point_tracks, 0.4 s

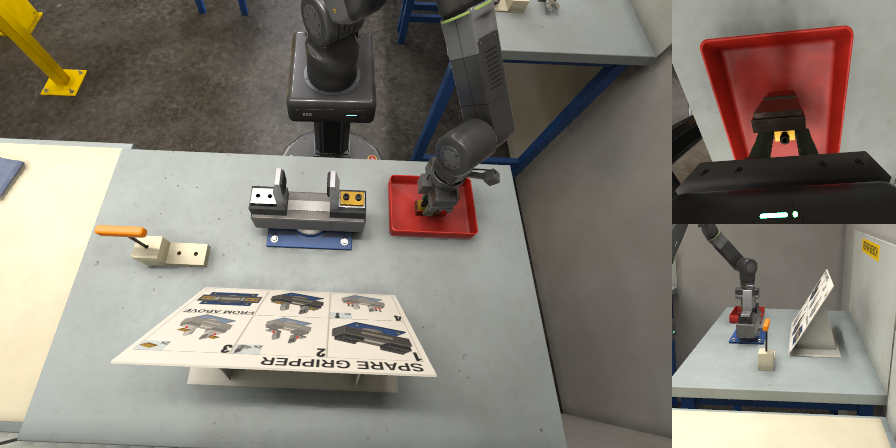R 221 -47 769, -2 39 92, -3 92 -39, 29. Camera 719, 2 -39 -92
0: (443.5, 177.5, 0.659)
1: (426.0, 194.3, 0.779)
2: (427.6, 212.7, 0.760)

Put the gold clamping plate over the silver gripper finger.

0: (448.6, 167.9, 0.625)
1: (430.1, 192.6, 0.740)
2: (430.8, 200.4, 0.732)
